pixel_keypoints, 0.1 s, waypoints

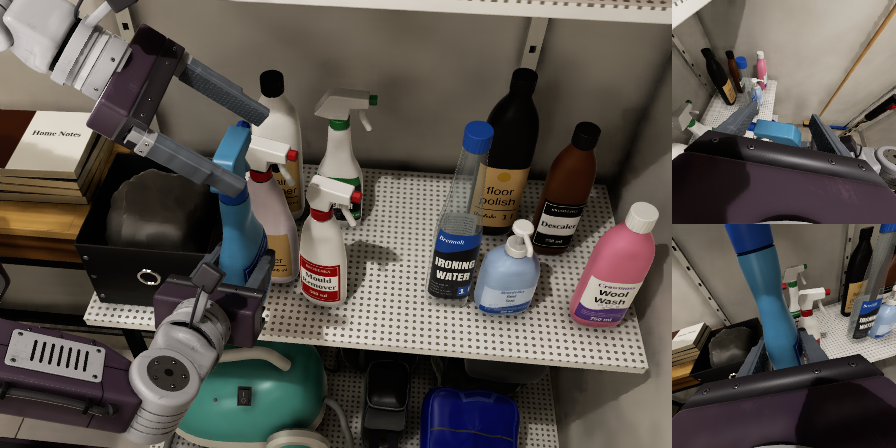R -114 42 840, 19 -44 88, 98 15 -14, 50. L -96 -80 697, 81 45 39, -17 80 -57, 89. Camera 913, 0 -66 -75

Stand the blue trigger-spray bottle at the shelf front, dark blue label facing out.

R361620502386538501429557497 L290297469395436487406324488
